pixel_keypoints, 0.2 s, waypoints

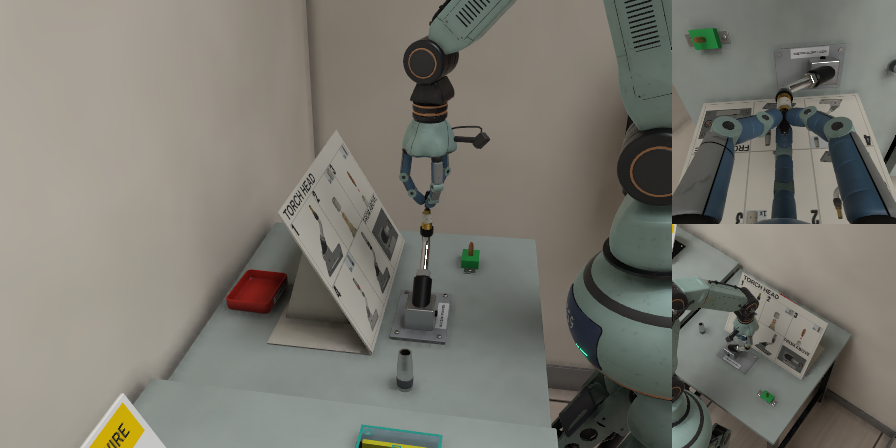R 167 -48 1211, 4 89 44, -73 33 -60, 6, tips 0 -11 146, 10 5 146, -9 6 146. Base. Camera 722, -4 -90 -44

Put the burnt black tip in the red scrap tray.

R591363499591455500589461499t500509496i489493493m511495493 B500500500
